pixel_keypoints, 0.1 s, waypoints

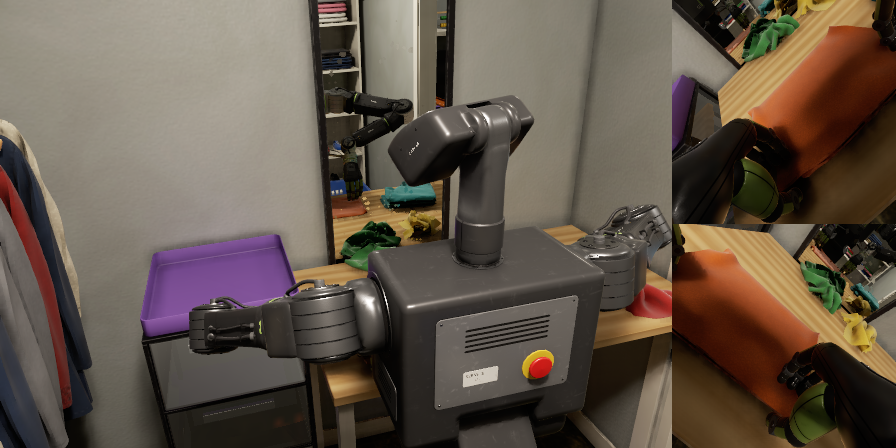R 310 277 1233, 4 90 43, -39 -38 84, 37, tips 15 22 124, 21 74 125, 4 74 125, -12 72 122, -27 74 110. L 85 313 1186, 6 90 44, 5 44 -90, 37, tips 15 -22 124, 21 -74 125, 4 -74 125, -13 -72 122, -27 -75 110. Base. Camera 1580, -6 -92 -40

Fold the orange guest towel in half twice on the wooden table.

R630608503633679504621662499t500502500i500496500m500497500r500498500l500498500 L534638503537712504534691499t500499500i500503500m500502500r500503500l500503500 B500500500
